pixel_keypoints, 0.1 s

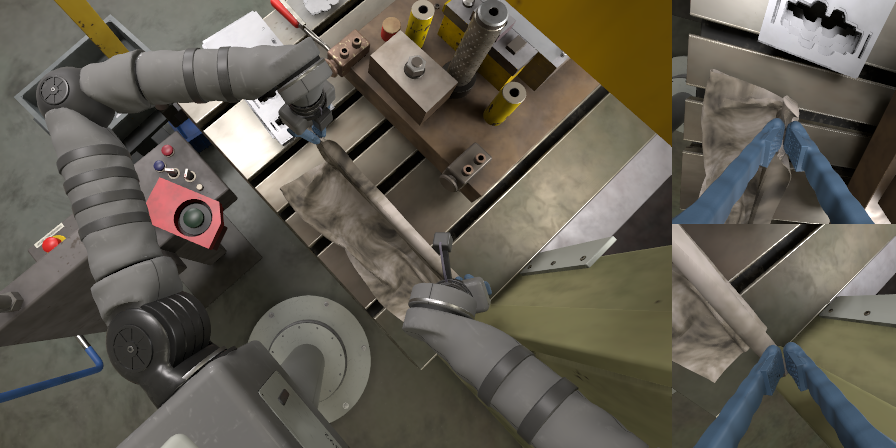R 240 114 726, 43 -2 90, 86 -30 -42, 2. L -42 -190 820, 5 14 99, 68 -73 7, 2. Camera 947, 0 -19 -98

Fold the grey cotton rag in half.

R609628526605610529620604530 L472339535472381527468388524
